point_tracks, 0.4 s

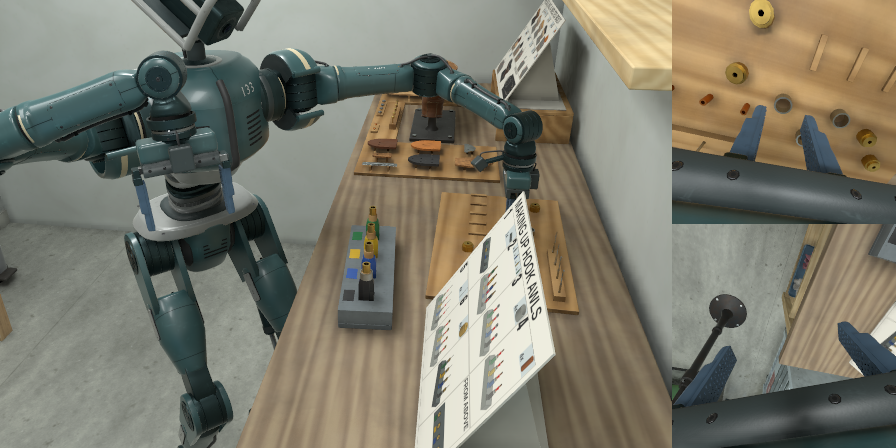R -221 -17 968, 10 92 38, 93 -22 29, 110. L 385 -15 1396, 2 87 48, 17 -48 86, 38. Base. Camera 1565, -2 -87 -48
0: (174.0, 135.5, 0.922)
1: (146.2, 221.7, 0.949)
2: (231.3, 202.9, 0.987)
10: (516.7, 166.2, 1.338)
11: (509.2, 210.2, 1.421)
12: (511.0, 222.7, 1.371)
base: (0.000, 0.000, 0.000)

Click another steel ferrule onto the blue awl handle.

0: (174.1, 135.5, 0.922)
1: (146.3, 221.7, 0.949)
2: (231.4, 202.9, 0.987)
10: (516.1, 182.4, 1.356)
11: (508.8, 224.9, 1.440)
12: (510.6, 237.8, 1.389)
